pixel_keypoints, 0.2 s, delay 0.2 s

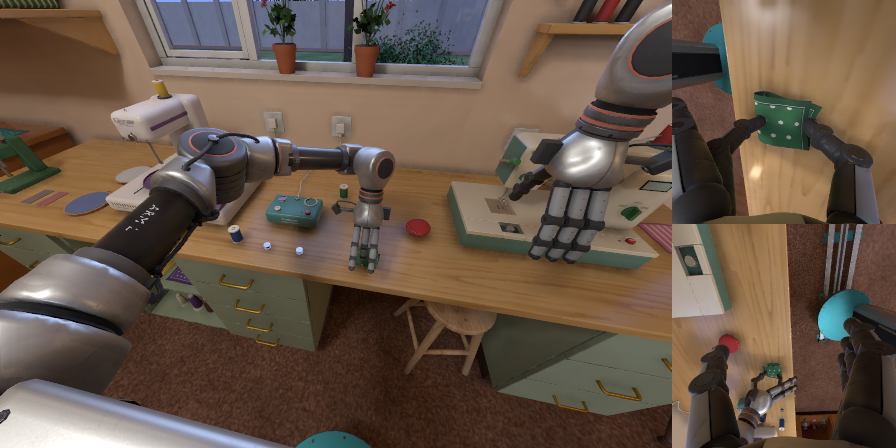R 336 -9 386, 0 73 68, -19 67 -72, 126, tips 0 -75 145, 23 74 146, 0 74 147, -23 74 147. L 78 72 632, -5 90 44, 18 -42 89, 42, tips 0 31 145, 23 -103 129, 0 -29 147, -23 -103 129. Base. Camera 712, 0 -73 -68

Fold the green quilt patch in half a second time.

R748391501t500499501i500500500m500499500r500500500 L533470475528524470527539483t500495500i500501501m500505500r500500500
